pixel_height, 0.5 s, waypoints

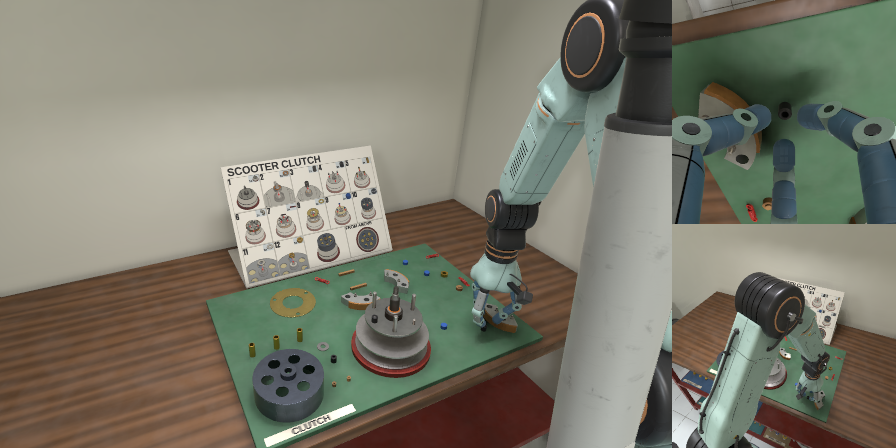R 324 603 714, 0 100 0, -96 0 26, 24, tips 0 -20 146, 17 10 147, -17 10 147. Base. Camera 654, 1 48 88, 100 -1 0

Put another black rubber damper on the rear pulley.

R484324027500500500499t500499501i500500500m500500500 B500500500
